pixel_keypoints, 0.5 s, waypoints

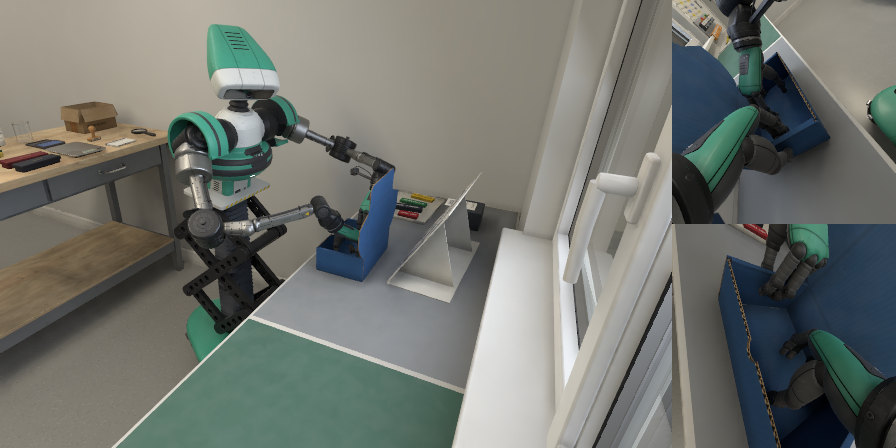R 41 107 1368, -3 90 43, 93 -13 34, 61, tips 15 8 125, 23 84 126, 6 84 125, -10 40 66, -22 39 60. L 100 16 1472, -7 90 44, 38 -38 84, 8, tips 14 -37 123, 24 -60 125, 7 -61 124, -10 -43 56, -22 -42 51. Base. Camera 710, 3 -90 -44

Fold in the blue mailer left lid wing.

R512506505501557507520552504t501509500i500496500m500495500r500500497l501500497 L532435486531481488528488473t500513501i500491500m500492501r500501504l501502505 B500500500
